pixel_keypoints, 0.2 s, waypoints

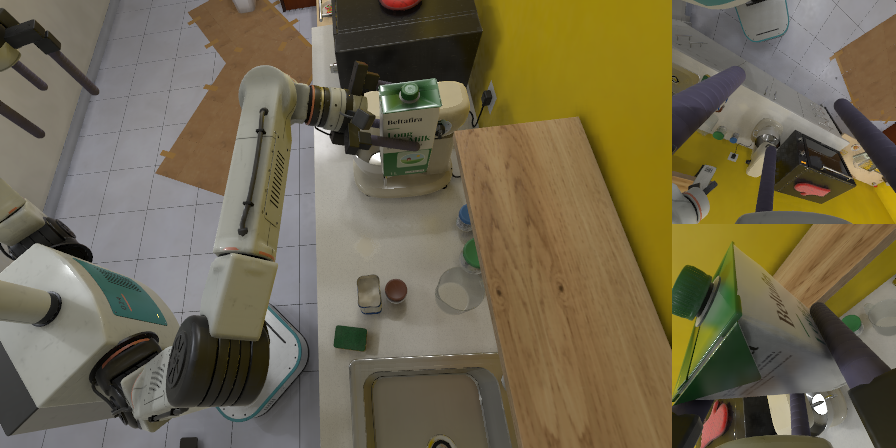R 132 -181 619, 96 7 28, 5 92 -39, 85. L -492 -216 611, 13 38 91, -73 -59 35, 116. Camera 2013, -13 -38 -91

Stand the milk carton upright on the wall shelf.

R531326428592310431602380430 L152229500205291500240344500
